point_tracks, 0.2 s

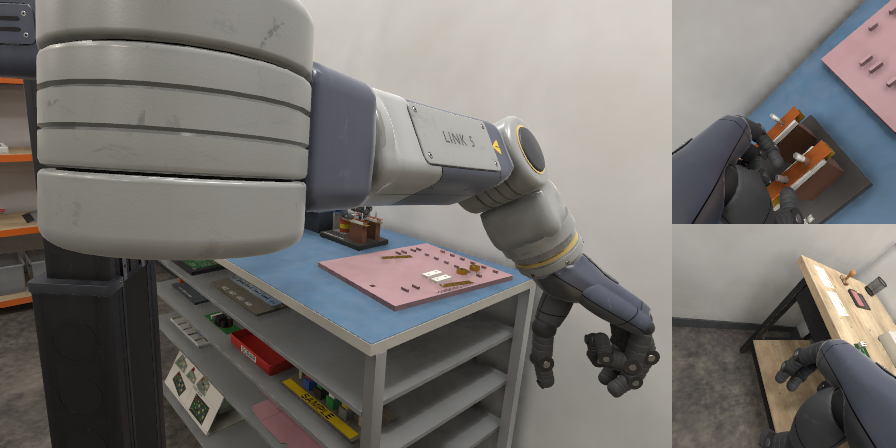R 243 151 464, -3 97 24, 100 4 -2, 49, tips 15 14 125, 24 79 126, 6 78 125, -10 40 66, -21 40 60. L 59 -12 1449, -9 96 25, -83 6 -55, 11, tips 17 -28 107, 17 -65 108, 6 -43 68, -10 -41 60, -22 -40 54. Base. Camera 428, 4 -97 -25
0: (599.6, 260.7, 0.435)
1: (544.0, 373.4, 0.465)
2: (614.0, 376.4, 0.464)
3: (0.015, 0.014, 0.125)
4: (0.024, 0.079, 0.126)
5: (0.006, 0.078, 0.125)
6: (-0.010, 0.040, 0.066)
7: (-0.021, 0.040, 0.060)
10: (358.2, 181.1, 1.420)
11: (350.0, 219.4, 1.441)
12: (358.1, 218.8, 1.458)
13: (0.017, -0.028, 0.107)
14: (0.017, -0.065, 0.108)
15: (0.006, -0.043, 0.068)
16: (-0.010, -0.041, 0.060)
17: (-0.022, -0.040, 0.054)
base: (0.000, 0.000, 0.000)

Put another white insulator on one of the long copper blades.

0: (599.6, 260.6, 0.435)
1: (543.9, 373.3, 0.465)
2: (613.9, 376.4, 0.464)
3: (0.015, 0.014, 0.124)
7: (-0.022, 0.040, 0.059)
10: (358.4, 175.0, 1.414)
11: (350.0, 213.6, 1.434)
12: (358.5, 213.0, 1.453)
13: (0.017, -0.028, 0.106)
14: (0.017, -0.066, 0.108)
15: (0.006, -0.044, 0.073)
16: (-0.010, -0.041, 0.065)
17: (-0.021, -0.039, 0.058)
